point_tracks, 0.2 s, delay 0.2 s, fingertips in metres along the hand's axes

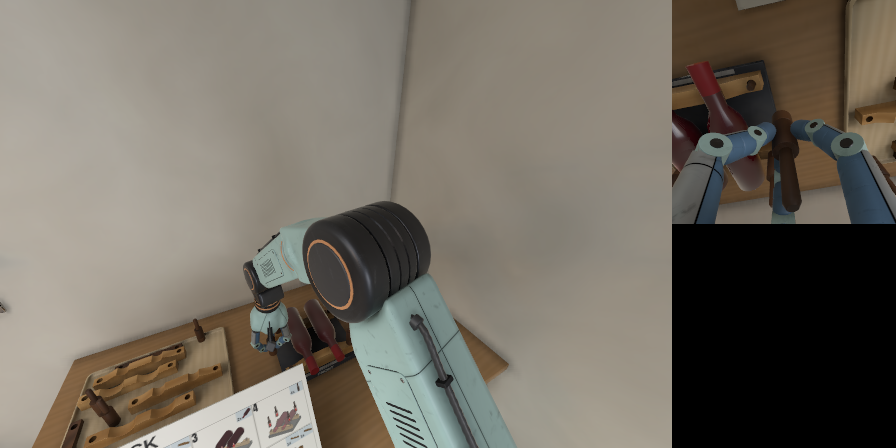R -177 322 665, -8 86 51, -97 -19 16, 19, tips 0 -17 148, 16 6 148, -15 8 149. Base. Camera 743, 0 -90 -44
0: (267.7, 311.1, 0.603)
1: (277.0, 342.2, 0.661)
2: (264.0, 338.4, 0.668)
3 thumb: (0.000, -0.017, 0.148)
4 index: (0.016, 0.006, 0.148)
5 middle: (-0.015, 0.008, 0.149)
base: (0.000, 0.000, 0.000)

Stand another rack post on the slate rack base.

0: (287.3, 322.5, 0.614)
1: (292.6, 352.0, 0.672)
2: (284.8, 349.2, 0.677)
3 thumb: (0.000, -0.012, 0.146)
4 index: (0.001, 0.000, 0.141)
5 middle: (0.000, 0.002, 0.142)
